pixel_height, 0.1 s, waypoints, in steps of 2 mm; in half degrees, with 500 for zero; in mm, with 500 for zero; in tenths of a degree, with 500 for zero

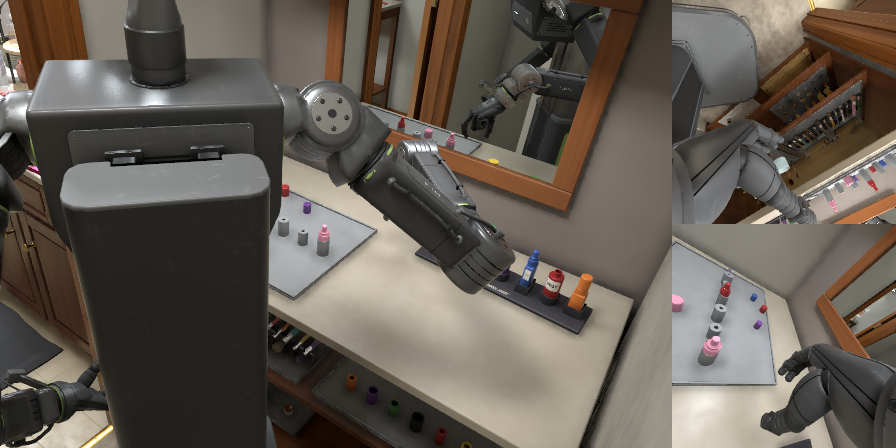R 152 658 1057, 0 100 0, -31 0 95, 49, tips 13 8 105, 20 70 106, 6 70 106, -8 34 55, -18 33 50. L -328 806 702, 52 -22 82, -22 -97 -12, 81, tips 13 10 103, 18 -89 104, 3 -90 105, -11 -90 102, -24 -88 86. Base. Camera 1621, 4 56 83, 100 -8 0

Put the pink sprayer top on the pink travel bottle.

R349207478500495501501t500499500i500500500m500501500r500500500l499500499 L121362408500500500500i500500500 B500500500
